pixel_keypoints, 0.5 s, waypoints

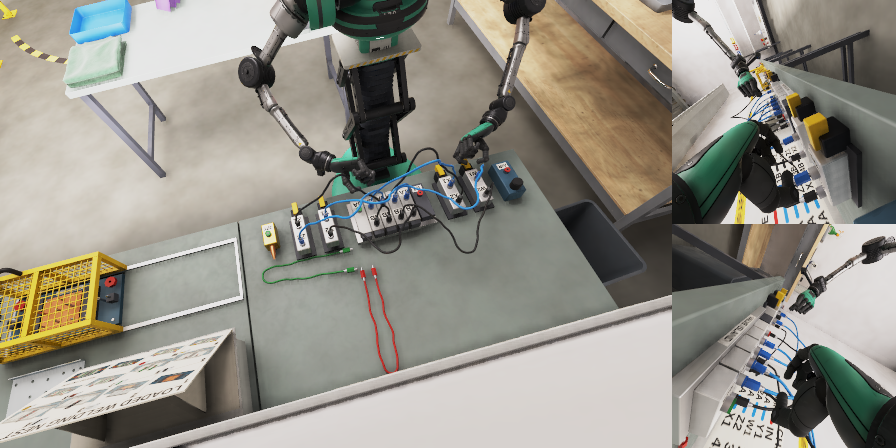R 96 -112 1031, 48 83 -28, 87 -48 7, 10, tips 17 29 106, 18 65 107, 6 43 74, -10 40 66, -21 39 59. L 453 -195 1064, 2 99 -13, 100 -3 -9, 16, tips 17 -25 106, 17 -68 107, 7 -43 74, -10 -41 66, -21 -39 60. Base. Camera 992, -9 -45 -89

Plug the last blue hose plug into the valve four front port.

R510403500526449500532444500t500500500i500500500m500500500r500500500l500500499 L639375494649427494635427495t500500500m500500500r500501500l500500500 B500500500
